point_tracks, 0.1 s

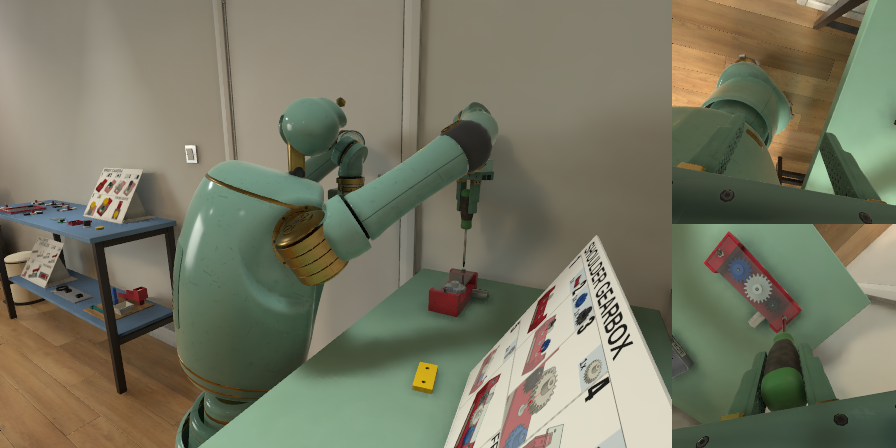R 330 -42 943, 1 98 22, -43 -20 88, 29. L 38 31 972, 2 97 22, 83 11 -54, 75. Base. Camera 399, -2 -98 -22
0: (469.2, 158.4, 0.916)
1: (473.1, 208.1, 0.921)
2: (458.7, 205.0, 0.964)
10: (349.2, 189.0, 0.945)
11: (365.5, 237.2, 0.946)
12: (334.4, 232.6, 0.998)
base: (0.000, 0.000, 0.000)

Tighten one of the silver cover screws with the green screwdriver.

0: (469.5, 158.2, 0.917)
1: (474.4, 207.1, 0.931)
2: (458.2, 205.7, 0.953)
10: (349.1, 189.1, 0.945)
11: (365.5, 237.3, 0.946)
12: (334.3, 232.6, 0.998)
